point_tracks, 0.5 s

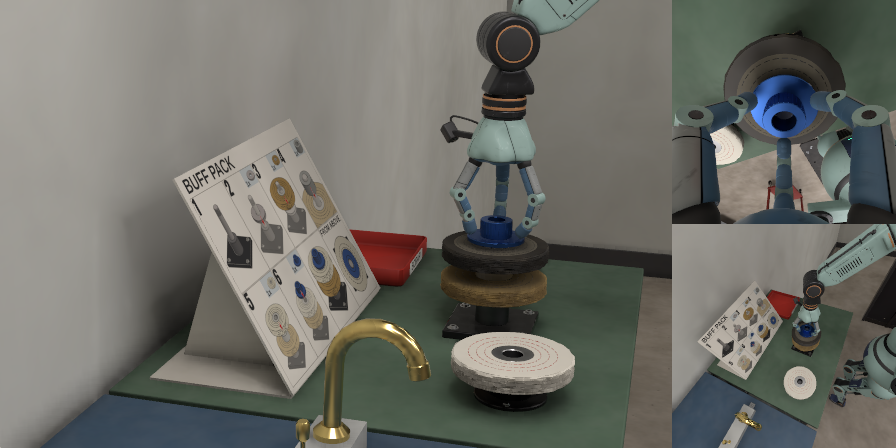R 225 -3 1562, -2 96 27, 95 -7 29, 62, tips 0 -39 147, 34 19 147, -34 20 147. Base. Camera 580, 1 -96 -27
0: (501.2, 136.5, 1.529)
1: (469.2, 223.0, 1.550)
2: (523.1, 219.1, 1.574)
3: (0.000, -0.039, 0.147)
4: (0.034, 0.019, 0.147)
5: (-0.034, 0.020, 0.147)
base: (0.000, 0.000, 0.000)

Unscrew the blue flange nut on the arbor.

0: (501.2, 136.2, 1.529)
1: (476.9, 222.1, 1.553)
2: (515.5, 219.3, 1.571)
3: (0.000, -0.026, 0.147)
4: (0.023, 0.013, 0.147)
5: (-0.024, 0.014, 0.147)
